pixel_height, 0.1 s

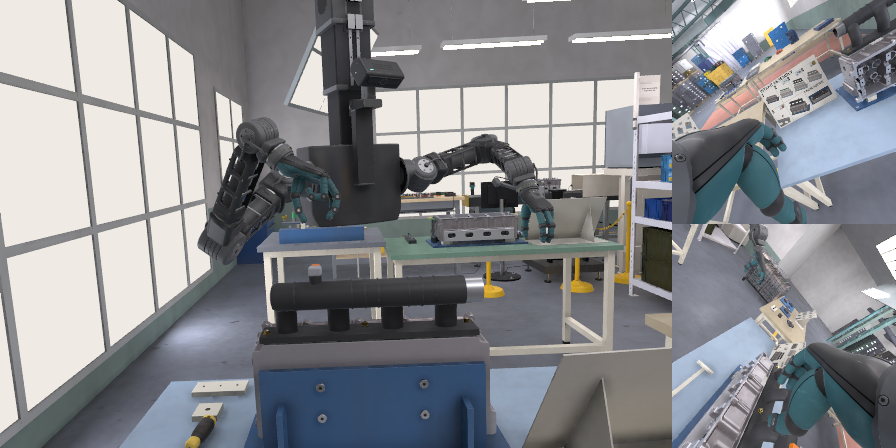R -48 106 1022, 9 97 -24, 100 -10 -1, 42, tips 15 18 124, 24 75 125, 6 76 126, -10 41 66. L 580 235 1372, -1 100 0, -21 0 98, 80, tips 15 1 124, 23 -95 125, 6 -95 126, -10 -40 66. Base. Camera 583, -1 12 99, 100 5 0

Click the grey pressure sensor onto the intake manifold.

done
